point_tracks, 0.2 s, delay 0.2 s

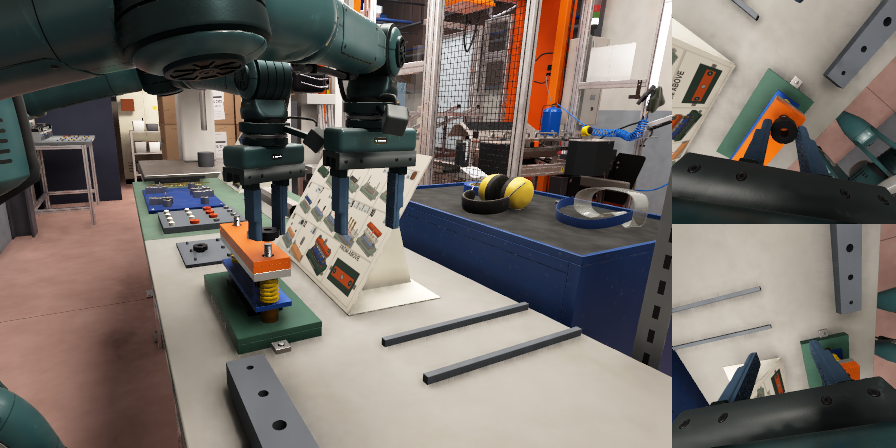R 42 -3 568, -2 97 25, -90 10 -43, 67. L -100 7 627, -2 97 26, -66 18 -73, 33. Base. Camera 337, 1 -97 -25
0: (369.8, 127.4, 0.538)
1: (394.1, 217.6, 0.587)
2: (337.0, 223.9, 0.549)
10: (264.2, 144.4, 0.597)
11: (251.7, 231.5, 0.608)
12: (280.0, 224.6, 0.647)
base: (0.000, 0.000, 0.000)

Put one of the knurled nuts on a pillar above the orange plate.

10: (264.3, 151.2, 0.600)
11: (255.6, 236.7, 0.616)
12: (276.7, 231.3, 0.645)
